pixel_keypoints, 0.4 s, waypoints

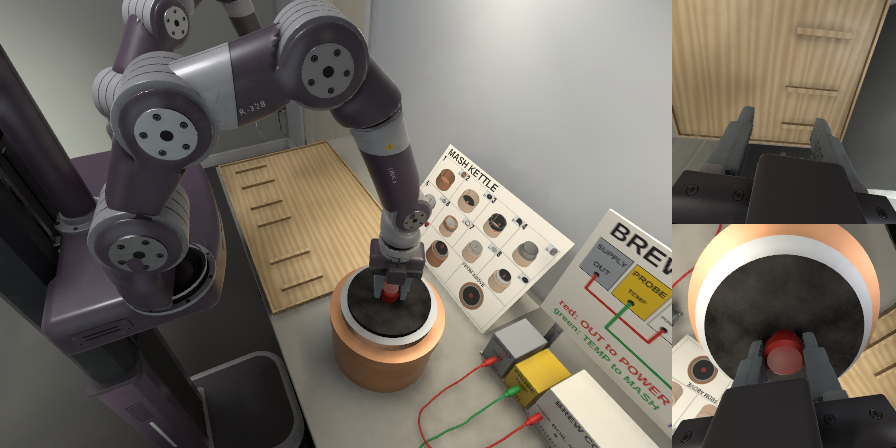R 108 131 721, 0 72 70, -100 -7 7, 39. L -203 -296 1143, -1 72 70, -95 22 -24, 60. Base. Camera 819, 0 -72 -70

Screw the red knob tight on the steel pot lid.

R560536499573598498533594500 L430304500
